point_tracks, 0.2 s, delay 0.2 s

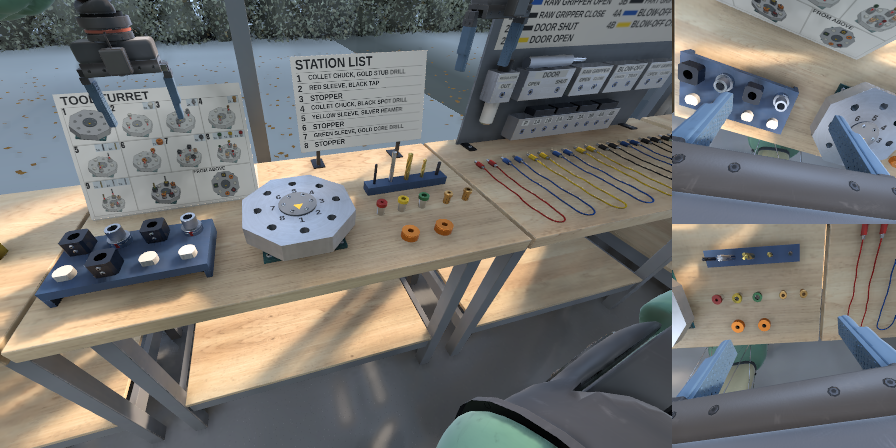R 304 -335 568, 0 76 65, 91 -27 31, 110. L -361 -206 523, 0 76 65, 93 -24 28, 104. Base. Camera 458, 0 -76 -66
0: (506.2, -16.4, 0.490)
1: (458.3, 63.5, 0.548)
2: (505.1, 58.2, 0.588)
10: (111.9, 39.0, 0.445)
11: (180.8, 110.3, 0.541)
12: (107.1, 118.8, 0.506)
base: (0.000, 0.000, 0.000)

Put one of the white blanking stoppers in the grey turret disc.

0: (506.1, -16.5, 0.489)
1: (458.1, 63.4, 0.547)
2: (504.9, 58.1, 0.588)
10: (114.9, 57.4, 0.440)
11: (164.7, 131.9, 0.514)
12: (132.3, 129.4, 0.523)
